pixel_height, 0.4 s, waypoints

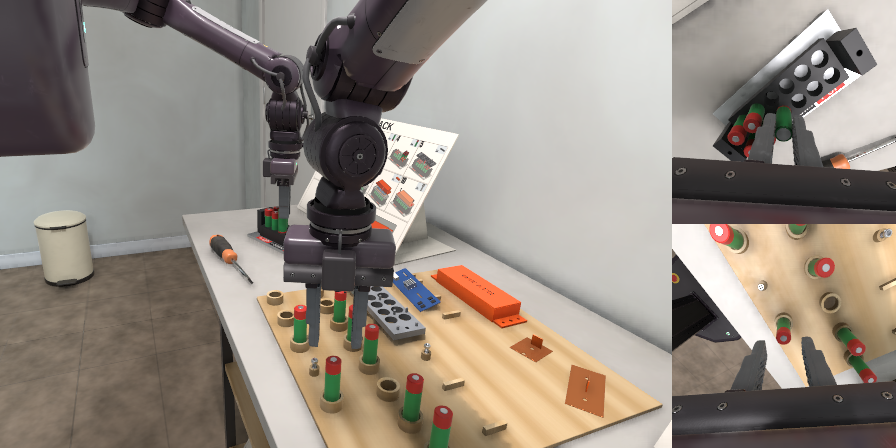R 12 284 429, 0 100 0, 100 0 -2, 36. L -98 308 929, 0 100 0, 0 0 -100, 17. Base. Camera 389, 2 34 94, 100 -5 0

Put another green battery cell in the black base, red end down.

R334332105 L284215070500500500483 B500500500
